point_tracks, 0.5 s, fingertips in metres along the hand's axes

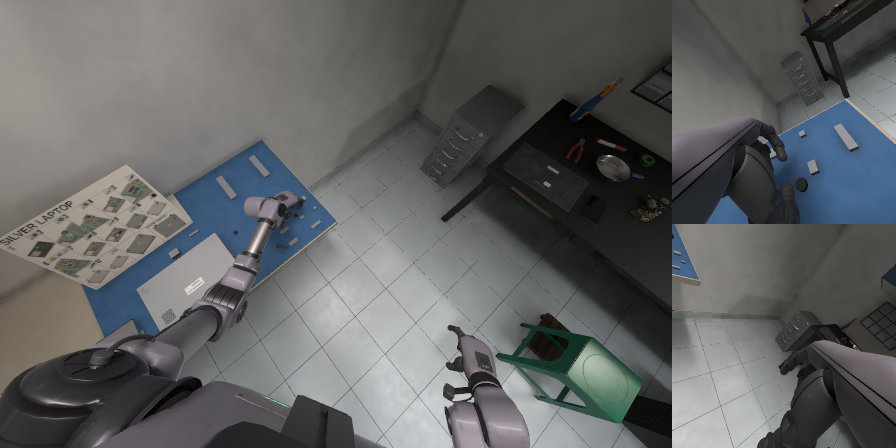R 336 354 647, 0 36 93, 32 -88 34, 56, tips 15 -2 124, 25 95 126, 5 44 74, -11 40 66, -27 38 60. L -177 -54 950, 2 35 94, -61 75 -26, 15, tips 16 -25 108, 23 -67 110, 5 -43 74, -11 -40 66, -27 -38 59. Base. Head 19 69. Camera 1710, 0 -36 -93
0: (475.3, 353.0, 0.536)
1: (449.2, 360.0, 0.634)
2: (453.0, 331.8, 0.660)
3 thumb: (0.015, -0.002, 0.124)
4 index: (0.025, 0.095, 0.126)
5 middle: (0.005, 0.044, 0.074)
6 ring: (-0.011, 0.040, 0.066)
7 little: (-0.027, 0.038, 0.060)
10: (286.8, 197.2, 0.838)
11: (290.4, 213.2, 0.946)
12: (295.9, 207.1, 0.955)
13 thumb: (0.016, -0.025, 0.108)
14 index: (0.023, -0.067, 0.110)
15 middle: (0.005, -0.043, 0.074)
16 ring: (-0.011, -0.040, 0.066)
17 little: (-0.027, -0.038, 0.059)
base: (0.000, 0.000, 0.000)
head: (0.329, 1.199)

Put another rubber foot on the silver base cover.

3 thumb: (0.015, -0.001, 0.125)
5 middle: (0.005, 0.043, 0.074)
7 little: (-0.027, 0.038, 0.059)
10: (287.4, 199.7, 0.857)
11: (290.8, 215.1, 0.964)
12: (296.2, 209.1, 0.974)
13 thumb: (0.015, -0.025, 0.109)
16 ring: (-0.011, -0.040, 0.065)
